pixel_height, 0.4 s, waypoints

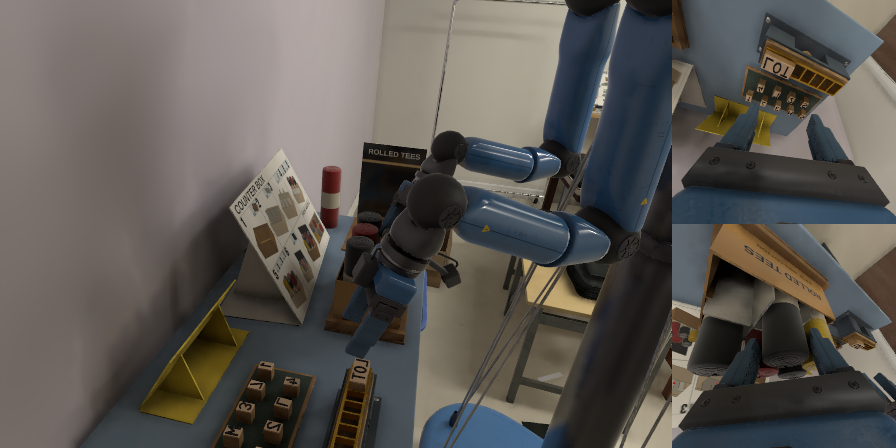R 156 445 856, -44 85 -29, 54 0 -84, 69. L 54 422 522, -39 92 -2, 3 0 -100, 68. Camera 626, 3 44 90, 100 -6 0

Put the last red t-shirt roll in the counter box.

R396217230500502500517 L355329205
